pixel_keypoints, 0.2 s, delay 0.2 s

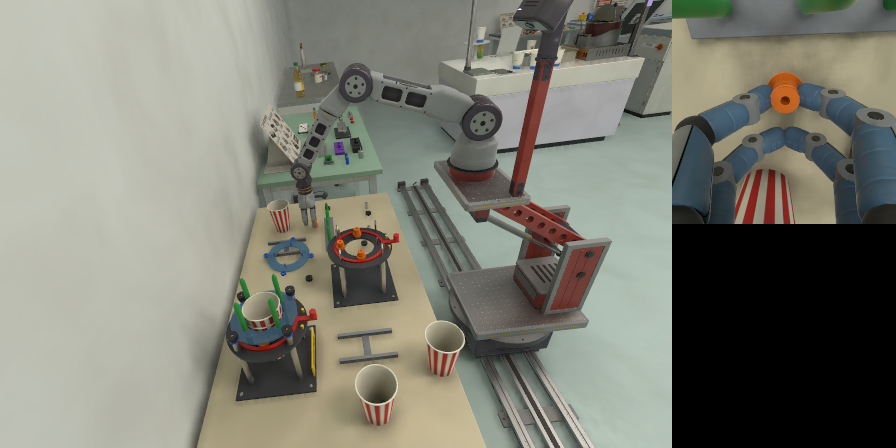R -111 -9 1441, 10 82 57, 5 56 -82, 13, tips 18 -13 147, 18 16 146, -18 5 143, -18 -5 143. Base. Camera 830, -11 -82 -56

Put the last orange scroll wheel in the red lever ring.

R474439431478476431478480437t500517493i500476489m500486493r500513493
